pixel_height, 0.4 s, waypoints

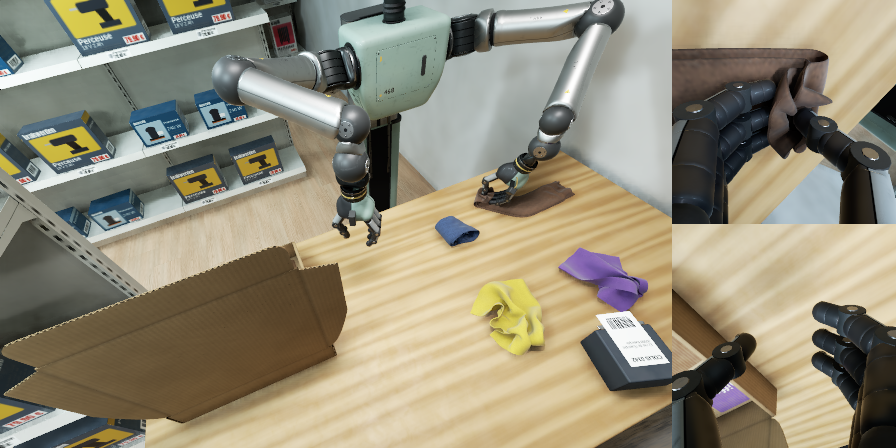R -15 620 508, 0 100 0, 99 0 -16, 45, tips 0 -32 145, 23 31 147, 0 31 147, -23 30 147. L 447 776 768, -34 92 19, -80 -39 46, 15, tips 0 17 145, 23 -15 146, 0 -15 146, -23 -15 146. Base. Camera 805, -9 74 66, 99 12 0

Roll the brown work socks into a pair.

R357233185500500500499t500501500i500499500m500500500r500499500 L491194031490500481510t500506500i500494500m500494500r500494500 B500500500
